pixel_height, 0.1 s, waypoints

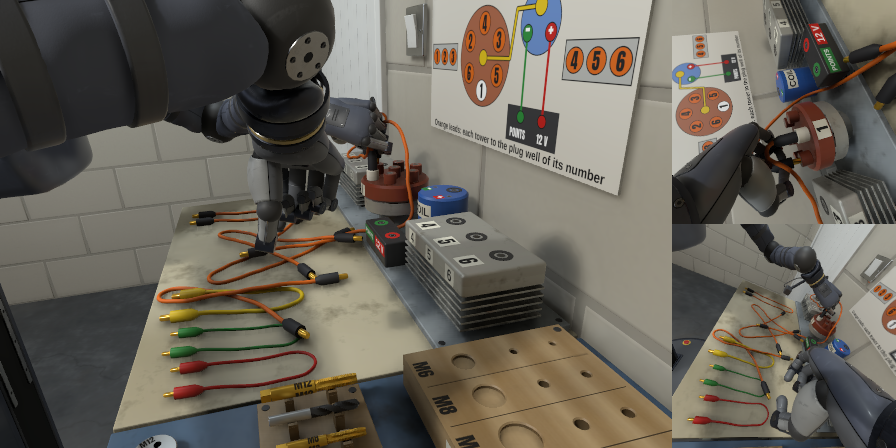R -70 177 407, -17 98 2, 13 0 99, 11, tips 17 28 106, 17 66 108, 6 43 74, -10 40 66, -21 39 59. L 69 184 810, 59 54 60, -71 1 70, 2, tips 16 -35 107, 18 -59 109, 6 -45 62, -10 -43 56, -22 -42 51. Base. Camera 321, -2 37 93, 100 6 0

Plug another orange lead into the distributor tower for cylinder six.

R276241143500501500501t500500500i500500499m500500500r500500500l500500500 L376155125500500501498t505478484i505524482m500500500r500500500l501500500 B500500500
